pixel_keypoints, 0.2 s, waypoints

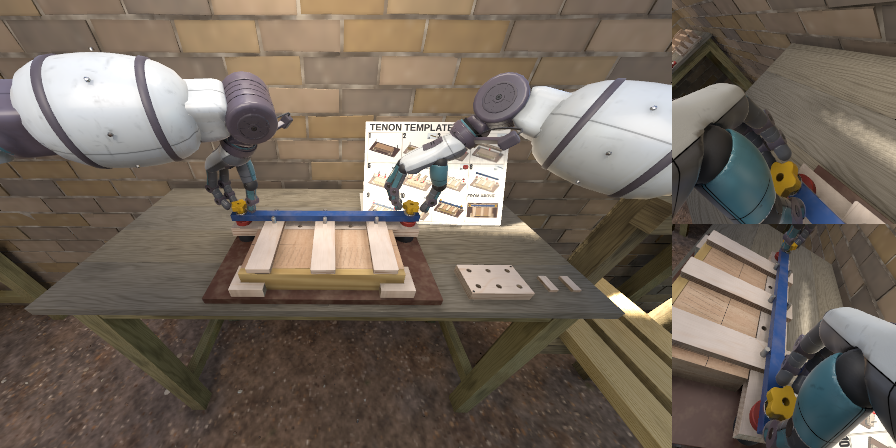R 188 -50 554, 0 80 60, -96 -16 21, 42, tips 22 27 153, 30 89 155, 6 90 154. L -239 -54 559, 0 80 60, 91 25 -33, 44, tips 22 -26 153, 30 -90 154, 6 -90 154. Camera 420, 0 -80 -60

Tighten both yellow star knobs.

R585397501584470503564467498t500506500i500491500m500492500 L390396499412471502395463495t500494500i500507500m499507500
